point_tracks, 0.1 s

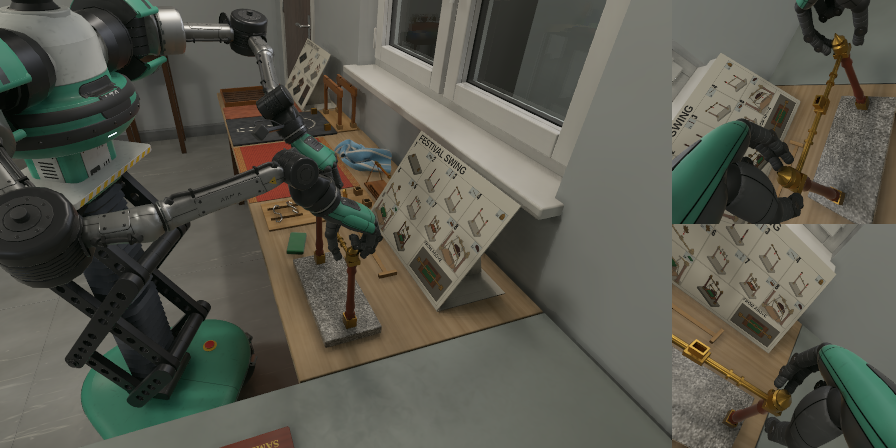R 27 52 749, -2 82 57, 95 -17 28, 33, tips 15 23 124, 24 71 125, 7 71 126, -10 41 66, -21 40 59. L -43 -68 919, -2 82 57, -93 -23 29, 33, tips 15 -23 124, 23 -70 126, 6 -70 125, -10 -41 66, -21 -39 59. Base. Camera 697, 1 -82 -58
0: (352.4, 195.8, 0.681)
1: (336.1, 253.2, 0.742)
2: (362.5, 248.0, 0.756)
3: (0.015, 0.023, 0.124)
4: (0.024, 0.071, 0.125)
5: (0.007, 0.071, 0.126)
6: (-0.010, 0.041, 0.066)
7: (-0.021, 0.040, 0.059)
10: (316.4, 145.4, 0.850)
11: (306.2, 191.4, 0.926)
12: (327.2, 196.1, 0.911)
13: (0.015, -0.023, 0.124)
14: (0.023, -0.070, 0.126)
15: (0.006, -0.070, 0.125)
16: (-0.010, -0.041, 0.066)
17: (-0.021, -0.039, 0.059)
base: (0.000, 0.000, 0.000)

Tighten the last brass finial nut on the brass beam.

0: (353.5, 196.0, 0.679)
1: (340.5, 256.7, 0.733)
2: (360.6, 244.9, 0.762)
3: (0.015, 0.022, 0.124)
7: (-0.021, 0.039, 0.060)
10: (316.8, 145.6, 0.849)
11: (305.8, 193.9, 0.917)
12: (328.9, 193.7, 0.919)
13: (0.014, -0.023, 0.124)
